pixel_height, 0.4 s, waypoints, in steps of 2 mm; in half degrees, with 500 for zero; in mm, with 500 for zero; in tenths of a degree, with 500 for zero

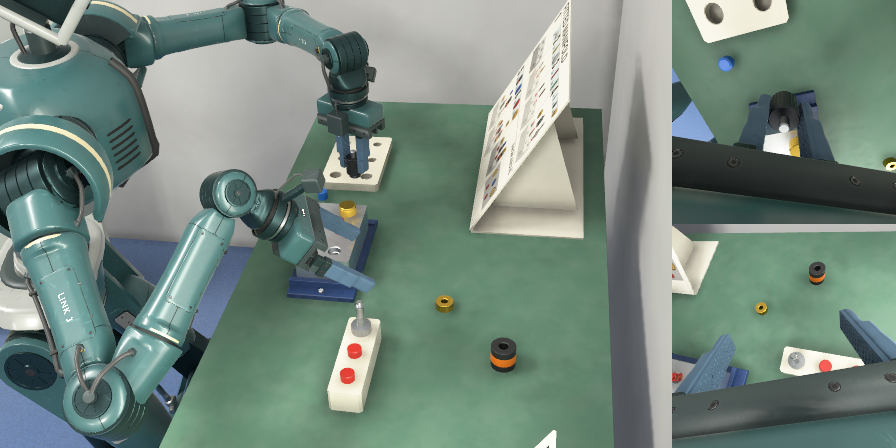R -31 764 998, 76 64 11, 15 0 -99, 110. L -33 831 1359, 0 100 0, 78 0 -62, 28. Base. Camera 1799, -5 58 82, 100 8 0

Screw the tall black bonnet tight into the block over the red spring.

R356256517 L338190498500446500489
